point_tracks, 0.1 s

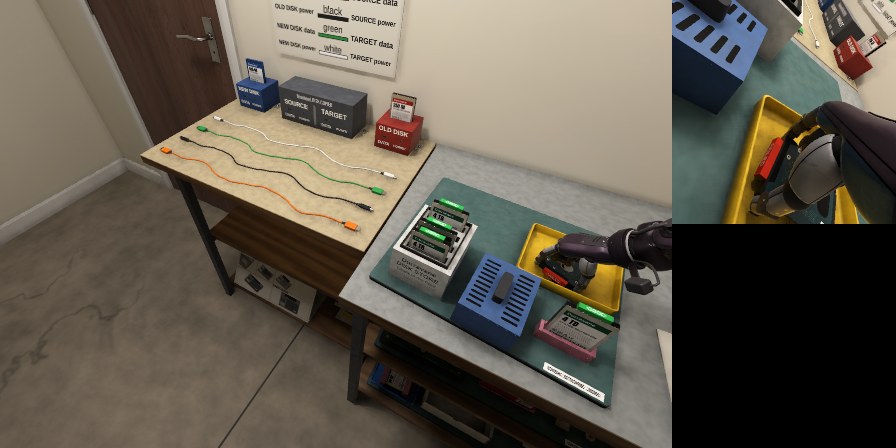R 428 96 634, 3 68 73, -60 -57 56, 44, tips 14 1 105, 13 78 106, 6 38 53, -9 36 47, -18 35 43. Base. Camera 552, 0 -70 -72
0: (590.9, 231.3, 0.546)
1: (573.9, 283.8, 0.616)
2: (541.3, 261.8, 0.652)
3: (0.014, 0.001, 0.105)
4: (0.013, 0.078, 0.106)
5: (0.006, 0.038, 0.053)
6: (-0.009, 0.036, 0.047)
7: (-0.018, 0.035, 0.043)
base: (0.000, 0.000, 0.000)

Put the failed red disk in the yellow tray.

0: (591.5, 230.1, 0.545)
1: (574.8, 283.2, 0.615)
2: (541.3, 260.6, 0.652)
3: (0.014, -0.001, 0.105)
4: (0.013, 0.080, 0.106)
7: (-0.018, 0.034, 0.043)
